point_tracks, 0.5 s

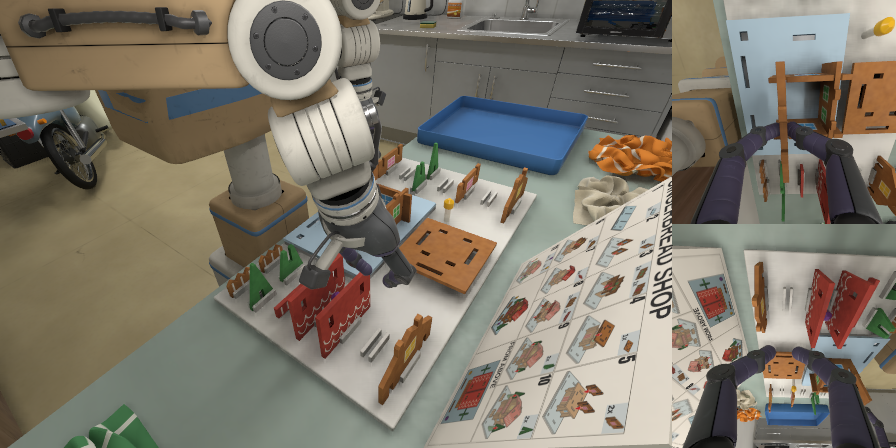R 52 63 464, 27 57 78, -78 -34 52, 18, tips 0 -18 146, 0 17 146. L 44 -117 749, 6 79 61, 78 35 -52, 1, tips 0 9 145, 0 -9 145. Base. Camera 528, -7 -79 -61
0: (354.5, 218.1, 0.370)
1: (388.3, 278.2, 0.454)
2: (363.3, 266.0, 0.474)
3: (0.000, -0.018, 0.146)
4: (0.000, 0.017, 0.146)
10: (355.1, 110.2, 0.676)
11: (360.6, 168.2, 0.744)
12: (352.2, 165.4, 0.755)
13: (0.000, 0.009, 0.145)
14: (0.000, -0.009, 0.145)
base: (0.000, 0.000, 0.000)

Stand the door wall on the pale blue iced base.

0: (354.6, 218.0, 0.370)
1: (388.5, 278.3, 0.454)
2: (363.1, 265.9, 0.474)
3: (0.000, -0.017, 0.146)
4: (0.000, 0.018, 0.146)
10: (355.6, 123.1, 0.691)
11: (360.8, 178.7, 0.759)
12: (353.1, 176.1, 0.770)
13: (0.000, -0.011, 0.133)
14: (0.000, 0.020, 0.128)
